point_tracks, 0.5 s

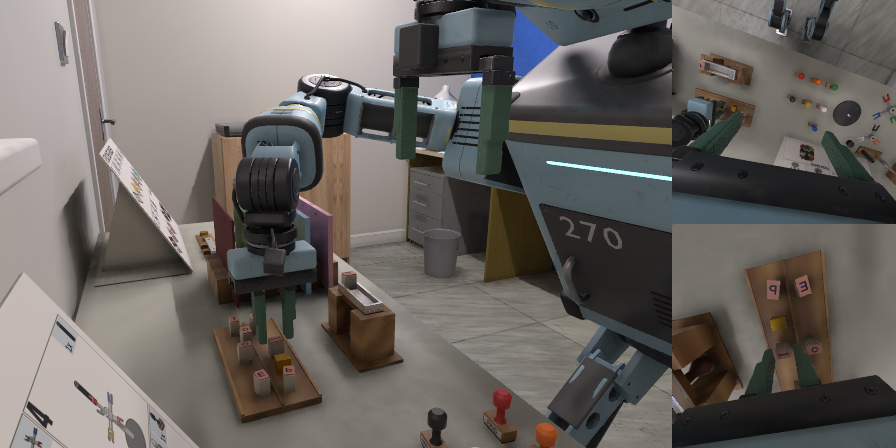R -85 150 655, 0 97 26, -92 11 -38, 27. L 104 -69 453, 1 97 26, 46 23 -86, 110. Base. Camera 365, -1 -97 -26
0: (270.6, 248.5, 0.623)
1: (290.0, 326.8, 0.664)
2: (257.5, 333.3, 0.646)
10: (448.9, 18.8, 0.422)
11: (492.2, 159.8, 0.398)
12: (402.4, 146.4, 0.509)
base: (0.000, 0.000, 0.000)

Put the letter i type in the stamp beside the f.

0: (273.3, 250.7, 0.626)
1: (292.4, 328.7, 0.665)
2: (260.1, 335.2, 0.648)
10: (448.8, 18.9, 0.422)
11: (492.1, 159.9, 0.398)
12: (402.4, 146.5, 0.509)
